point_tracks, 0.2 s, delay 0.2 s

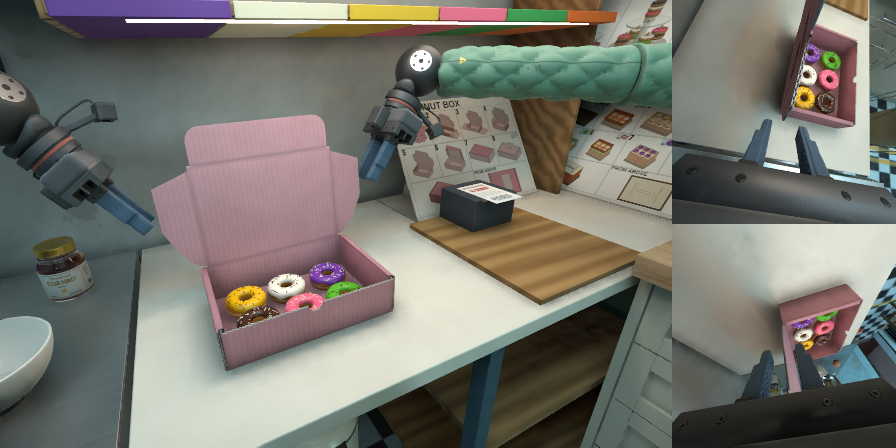R 60 -96 661, -45 89 5, 43 26 -86, 30. L -284 -4 518, 59 64 49, 43 26 -86, 33. Base. Camera 354, -4 -91 -40
0: (396.5, 113.9, 0.654)
1: (360.6, 170.2, 0.682)
2: (374.0, 173.9, 0.639)
10: (62.6, 161.0, 0.459)
11: (141.2, 225.0, 0.496)
12: (142.6, 215.8, 0.541)
base: (0.000, 0.000, 0.000)

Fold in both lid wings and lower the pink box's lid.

0: (384.2, 114.6, 0.645)
1: (349.9, 172.2, 0.667)
2: (359.3, 175.0, 0.635)
10: (83.0, 158.2, 0.468)
11: (158.7, 220.0, 0.511)
12: (158.6, 213.5, 0.544)
